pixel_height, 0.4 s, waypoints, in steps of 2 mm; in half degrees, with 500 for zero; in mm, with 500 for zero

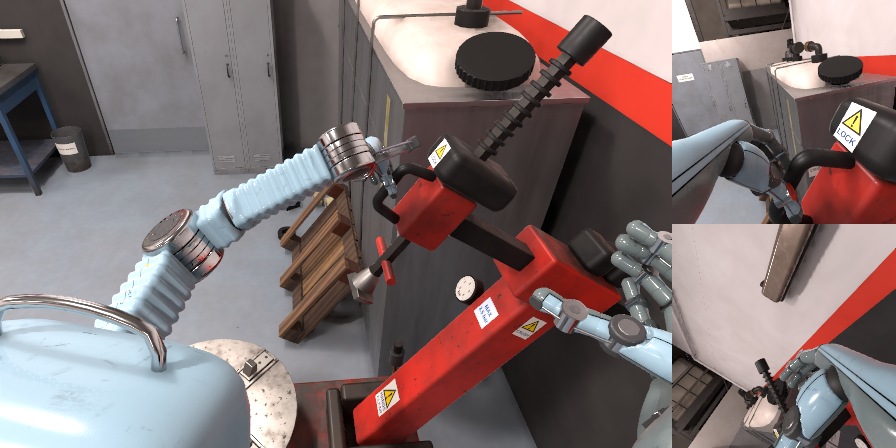R 219 253 272, -57 -15 81, 82 0 58, 108, tips 16 23 126, 25 155 127, 7 155 127, -11 156 122, -28 156 103. L 105 460 742, 49 87 4, 9 0 -100, 44, tips 16 -59 127, 25 -119 127, 6 -119 127, -11 -120 122, -28 -123 106. Camera 2012, 0 60 80, 100 0 0

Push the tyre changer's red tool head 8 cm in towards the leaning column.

R598269879 L388181777500500500488t500495499i500505500m500505500r500505500l500505500
